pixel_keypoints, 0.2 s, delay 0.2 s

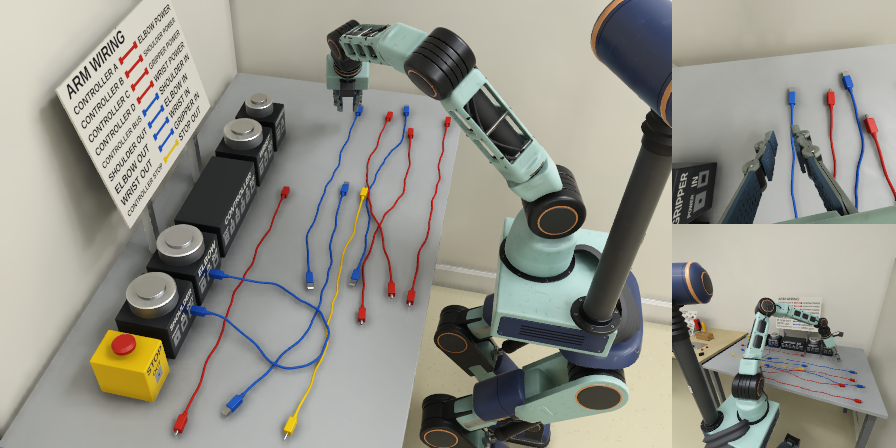R 29 -296 1722, 2 30 95, 100 1 -2, 25. Base. Camera 1055, 0 -73 -68

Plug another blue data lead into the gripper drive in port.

R517270541513304540530307536 B500500500
